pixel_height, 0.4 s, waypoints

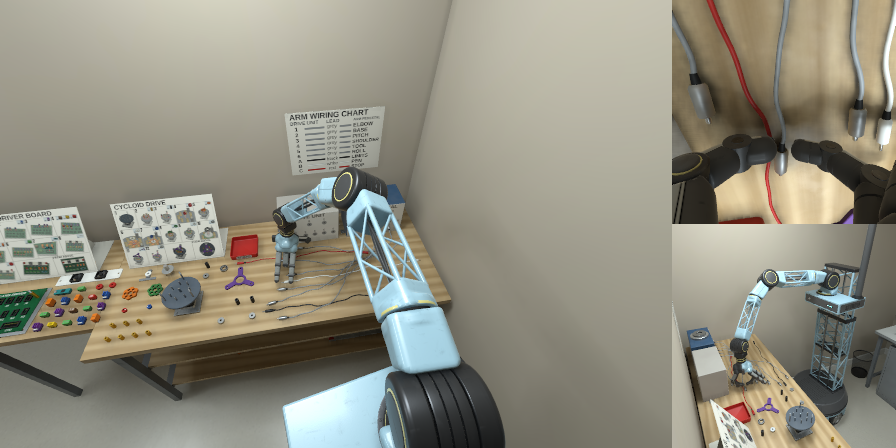R -222 1059 809, -9 99 -5, -2 -5 -100, 13, tips 0 -19 157, 30 124 157, 0 17 159, -30 124 158. Base. Camera 1075, 0 71 70, 100 0 0

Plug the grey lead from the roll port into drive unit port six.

R287260006500500500487t500503499i500496503m500495498r500495504 B500500500
